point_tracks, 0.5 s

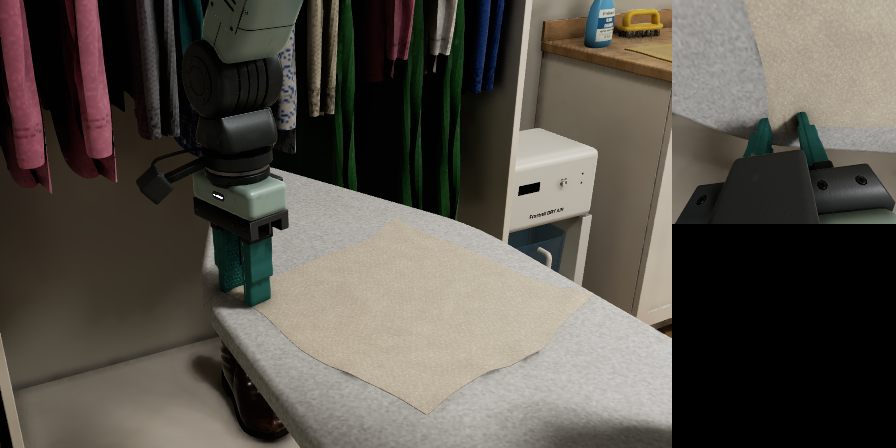R -97 64 796, 0 92 40, 70 28 -66, 33. Camera 1272, 0 -92 -40
0: (237.3, 177.0, 0.748)
1: (228.2, 275.5, 0.813)
2: (259.3, 292.4, 0.778)

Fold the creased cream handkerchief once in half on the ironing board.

0: (248.2, 182.9, 0.737)
1: (247.2, 287.0, 0.792)
2: (259.3, 293.8, 0.779)
